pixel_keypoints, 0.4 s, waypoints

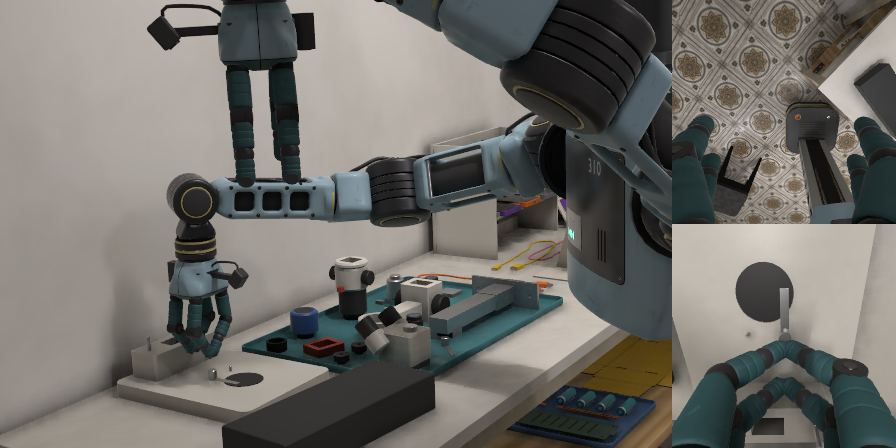R -197 179 1612, 4 98 21, -58 19 -79, 0, tips 19 -3 130, 19 6 131, -19 5 131, -19 -5 130. L -62 -57 955, 5 98 20, -11 -20 97, 112, tips 19 66 131, 19 -66 131, -19 -66 131, -19 66 131. Base. Camera 567, -5 -98 -20

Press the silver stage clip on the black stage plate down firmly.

R359575503370690502361695502t500525483i500462470m500464470r500536471 L419194500425387500431419500 B500500500
